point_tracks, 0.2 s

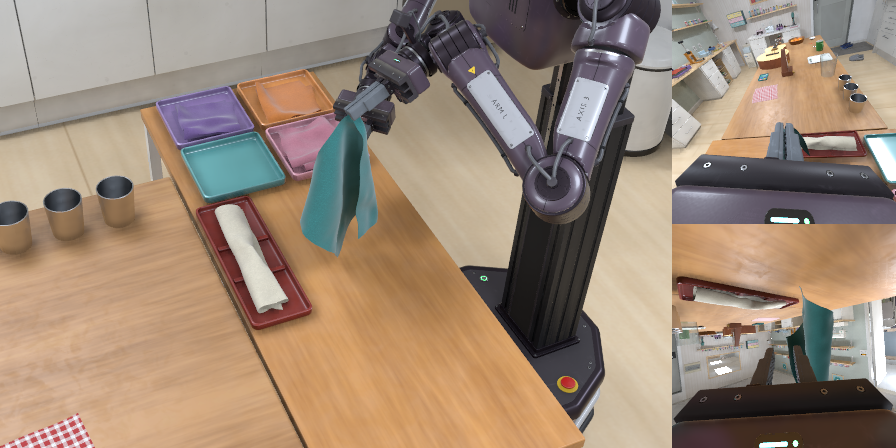R 17 -140 1928, -40 80 -45, 91 29 -29, 27. L 30 -188 1689, -78 62 -11, -41 -37 83, 2. Base. Camera 1339, 3 -74 -67
0: (368.3, 101.6, 1.982)
1: (332.9, 145.8, 1.935)
2: (355.4, 152.3, 1.921)
10: (408.9, 65.9, 1.702)
11: (350.4, 107.8, 1.698)
12: (356.1, 111.5, 1.680)
base: (0.000, 0.000, 0.000)

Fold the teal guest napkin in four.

0: (356.5, 107.8, 1.972)
1: (323.8, 152.2, 1.917)
2: (348.4, 157.9, 1.905)
10: (408.5, 66.1, 1.702)
11: (349.8, 107.8, 1.699)
12: (355.9, 111.8, 1.679)
